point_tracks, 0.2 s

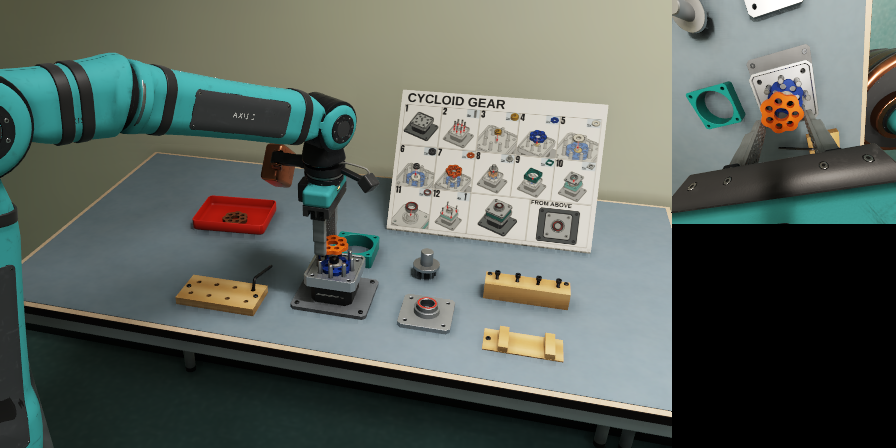R -18 27 1241, 0 87 49, -28 48 -83, 54. Camera 749, -1 -87 -49
0: (324.0, 177.8, 1.181)
1: (330.6, 228.2, 1.272)
2: (318.6, 248.7, 1.210)

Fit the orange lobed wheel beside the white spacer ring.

0: (324.6, 184.0, 1.177)
1: (330.3, 235.4, 1.264)
2: (320.2, 253.8, 1.209)
